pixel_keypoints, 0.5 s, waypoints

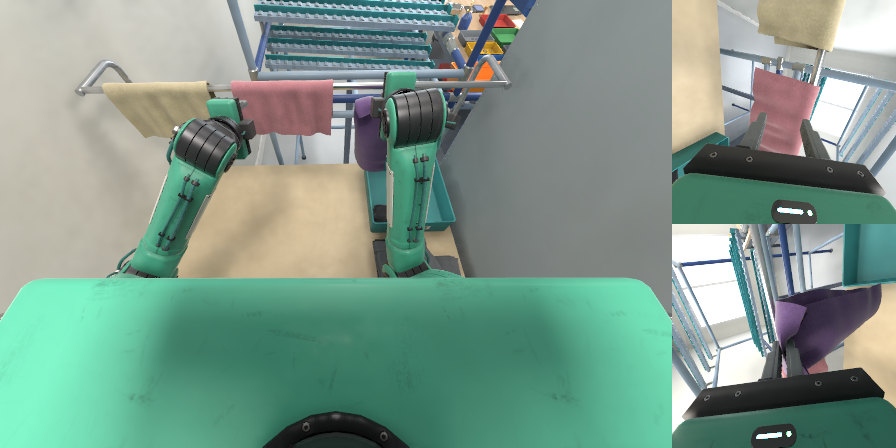R 111 -275 500, -2 -58 81, 1 81 58, 8. L -217 -253 536, -2 -62 79, 0 -79 -62, 50. Base. Head 0 62. Camera 830, 0 -47 -88

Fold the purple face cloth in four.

R539362634531345627530358614 L391363500 B500500500 E500500
